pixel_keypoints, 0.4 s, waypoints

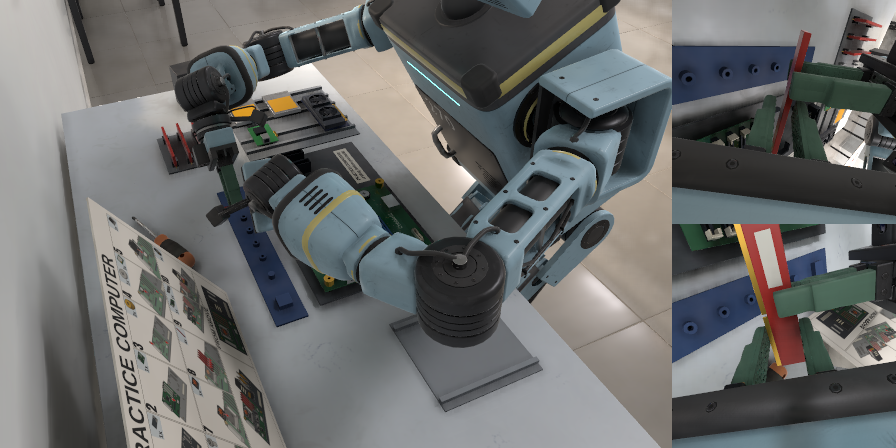R -179 -39 1007, 29 96 -1, 27 -10 -96, 31. L -143 -37 1004, -28 7 96, -22 -98 1, 18. Base. Camera 732, -2 -75 -66

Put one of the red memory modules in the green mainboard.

R380370500398468498401463503 L429455500417454500421481500 B499500500
